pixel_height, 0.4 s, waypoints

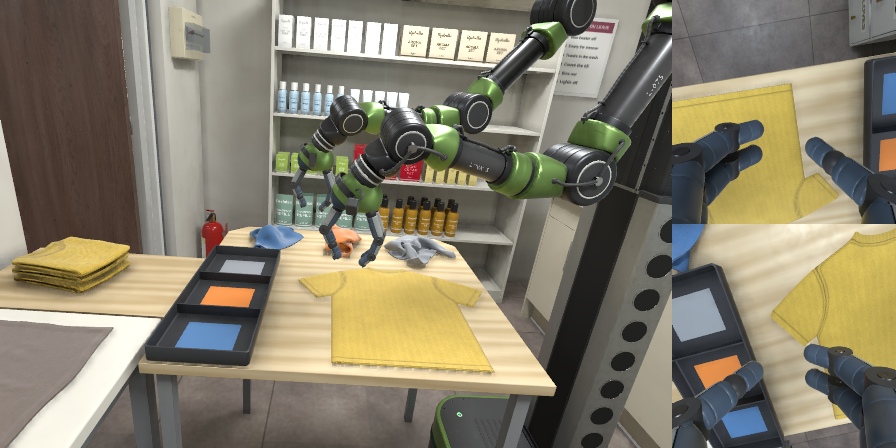R -36 301 979, 0 100 0, 99 0 -17, 34, tips 0 -26 146, 12 25 147, -12 25 147. L 51 301 675, 0 100 0, -97 0 24, 34, tips 0 27 145, 12 -25 146, -12 -25 146. Base. Camera 534, 3 34 94, 100 -8 0

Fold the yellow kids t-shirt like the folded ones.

R310240128500500500499t500500500i500500500m500500500 L345302128500500500501t500500500i500500500m500500500 B500500500
